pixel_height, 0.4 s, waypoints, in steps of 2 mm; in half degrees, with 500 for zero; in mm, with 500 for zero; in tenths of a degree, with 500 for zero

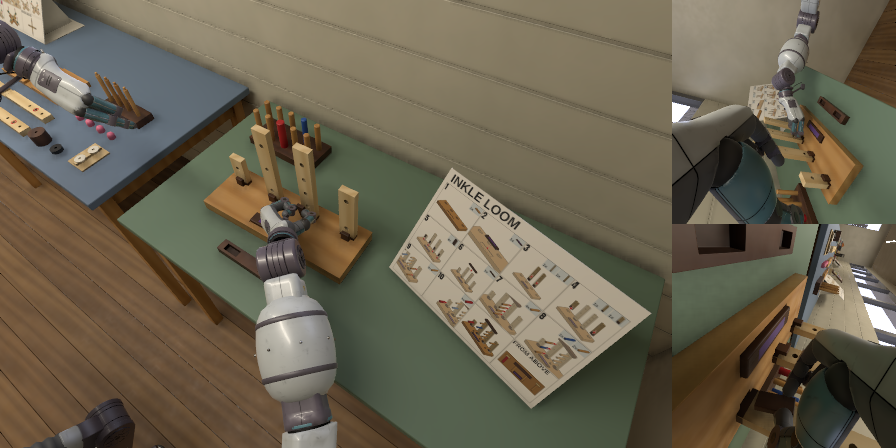R -111 768 613, 53 36 77, -84 7 54, 9, tips 25 36 134, 26 75 136, 9 56 78. L -520 557 720, 44 82 38, -75 10 66, 37, tips 21 -19 153, 21 -97 155, 9 -54 93. Base. Camera 1637, -2 81 59, 100 3 0

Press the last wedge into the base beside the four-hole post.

R301206433495499498491t500508497i501493496m500500500 L119117540t500500500i500500500m500500500 B500500500
